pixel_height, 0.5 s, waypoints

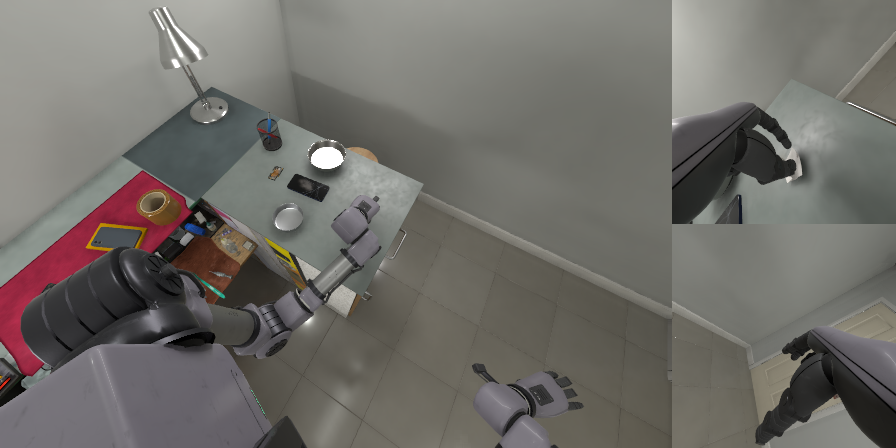R 520 749 -109, 51 83 -21, 82 -40 40, 96, tips 15 -12 123, 26 105 124, 5 106 125, -16 106 122, -40 102 103. L 96 722 376, -7 97 21, -63 12 -76, 40, tips 16 -36 124, 22 -67 125, 5 -114 124, -11 -40 66, -27 -38 59. Base. Camera 967, 0 90 44, 100 0 0

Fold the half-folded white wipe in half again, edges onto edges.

R535388217t500500500i500500500m500500500r500500500 L363217245500500500496t500498500i500504500r500500500l500500500 B500500500
